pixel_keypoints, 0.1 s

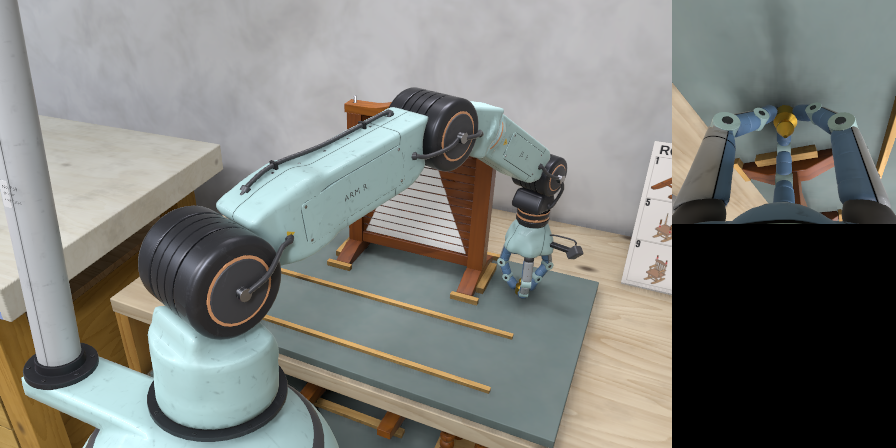R 373 124 1257, 3 87 50, -95 18 -25, 20, tips 0 -17 146, 17 11 146, -15 9 146. Base. Camera 787, -3 -86 -50

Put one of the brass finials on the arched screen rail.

R692500474690578474678581477t500509496i488492494m513493493 B500500500
